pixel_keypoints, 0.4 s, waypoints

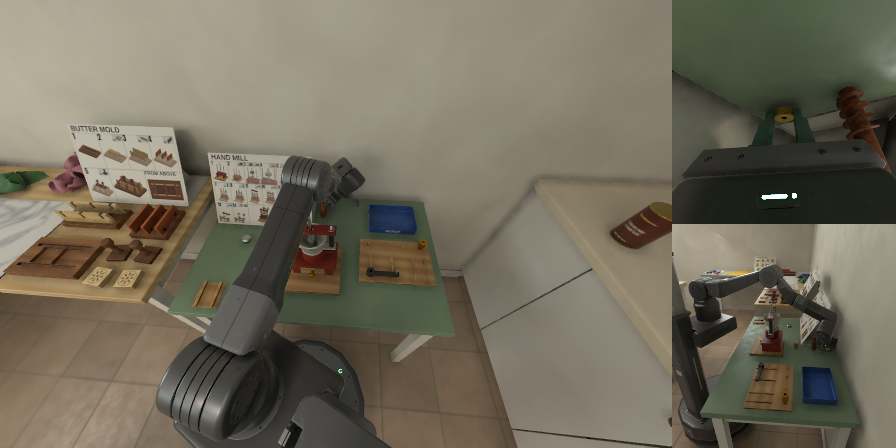R -45 -107 1069, -52 30 80, -47 68 -56, 26. Base. Head -61 50. Camera 776, 0 -64 -77

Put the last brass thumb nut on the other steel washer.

R515438383497459375496464385 B500500500
